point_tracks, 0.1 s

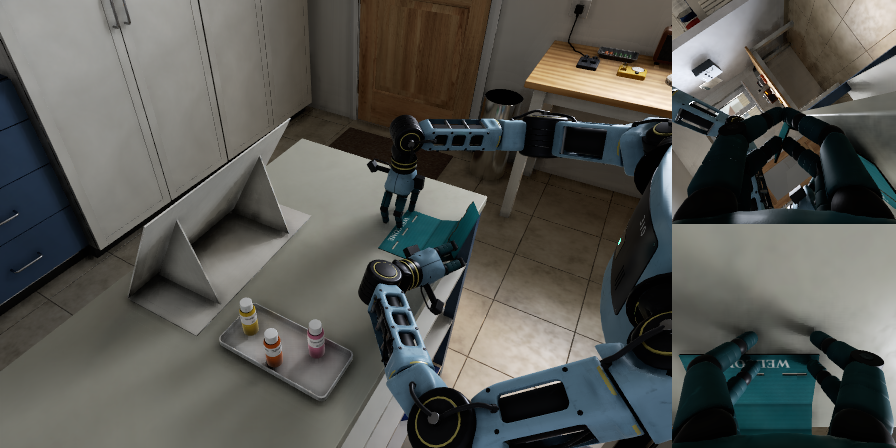R 158 -29 1174, 1 76 65, 51 -56 65, 54, tips 19 -35 131, 19 35 131, -19 35 131, -19 -36 131. L 248 71 988, 76 -17 62, -51 42 75, 0, tips 19 3 131, 19 -6 131, -19 -8 131, -19 4 129. Base. Camera 757, -1 -76 -65
0: (401.9, 171.6, 1.096)
1: (391.7, 219.8, 1.150)
2: (404.2, 203.7, 1.198)
3: (0.019, -0.035, 0.131)
4: (0.019, 0.035, 0.131)
5: (-0.019, 0.035, 0.131)
6: (-0.019, -0.036, 0.131)
10: (415.2, 270.0, 0.914)
11: (449.5, 258.3, 0.996)
12: (456.1, 254.8, 0.981)
13: (0.019, 0.003, 0.131)
14: (0.019, -0.006, 0.131)
15: (-0.019, -0.008, 0.131)
16: (-0.019, 0.004, 0.129)
base: (0.000, 0.000, 0.000)

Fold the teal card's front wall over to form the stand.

0: (401.8, 175.6, 1.104)
1: (391.4, 223.3, 1.157)
2: (403.8, 207.1, 1.206)
5: (-0.019, 0.032, 0.132)
6: (-0.019, -0.036, 0.132)
10: (413.2, 273.9, 0.916)
11: (446.3, 253.5, 0.996)
12: (451.4, 248.7, 0.981)
13: (0.019, -0.020, 0.115)
14: (0.019, 0.028, 0.105)
15: (-0.019, 0.026, 0.106)
16: (-0.019, -0.026, 0.107)
